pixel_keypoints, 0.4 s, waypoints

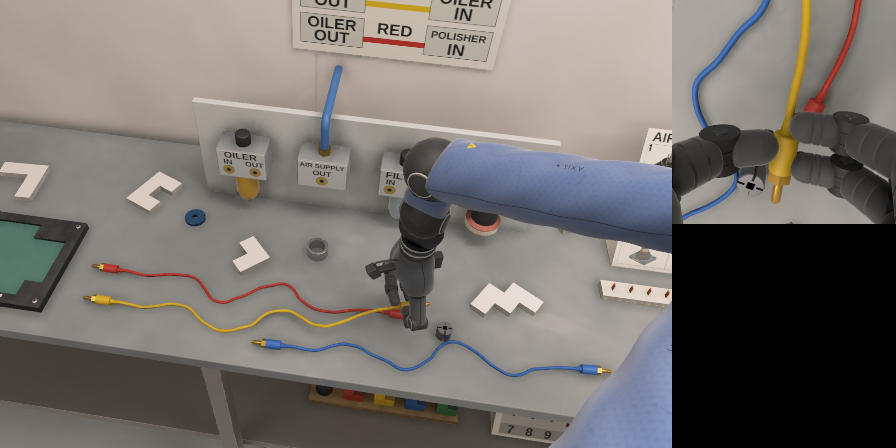R 128 158 1111, -4 66 75, -21 -74 64, 7, tips 0 -15 158, 15 13 159, -15 15 159. Base. Camera 1883, 3 -66 -75

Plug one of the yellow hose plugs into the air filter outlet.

R581509495575578498568567492t500521486i500484490m500481490 B500500500
